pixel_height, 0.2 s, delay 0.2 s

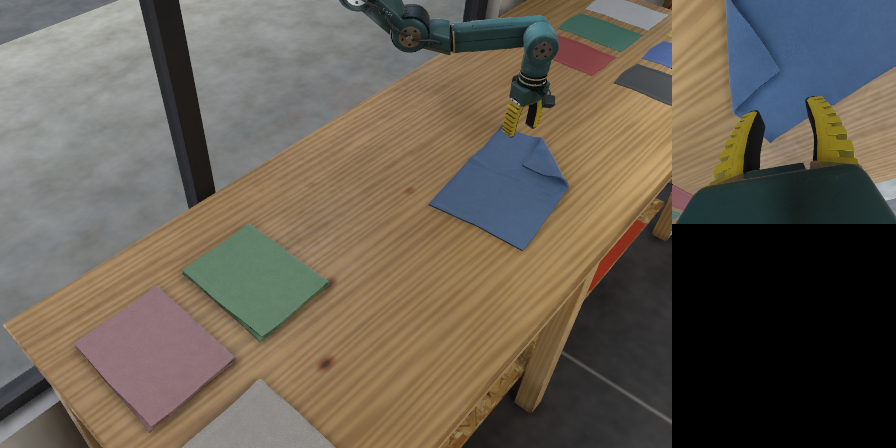R 453 926 1288, 0 100 0, -86 0 -51, 57. Base. Camera 1026, -1 70 72, 100 1 0

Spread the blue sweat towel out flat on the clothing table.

R520131092500507500497 B500500500
